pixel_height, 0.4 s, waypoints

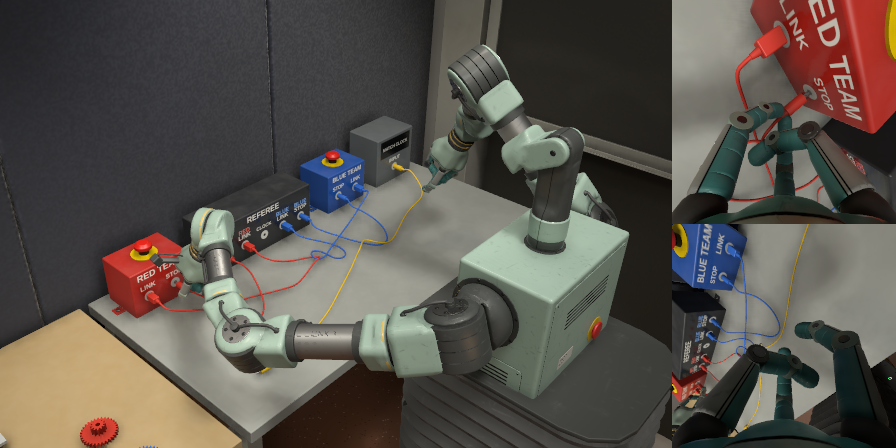R 236 857 1591, -36 87 35, 63 50 -59, 33, tips 0 28 102, 20 11 146, -19 12 147. L -326 974 1298, -36 87 33, -64 -49 60, 15, tips 0 -28 100, 9 -4 148, -9 -4 148. Base. Camera 1027, 0 53 85, 100 -1 0

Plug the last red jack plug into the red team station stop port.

R427180170500500500499t500500500i499499499m500500500 L185286054500500500485t500500500i487504493m515506491 B500500500
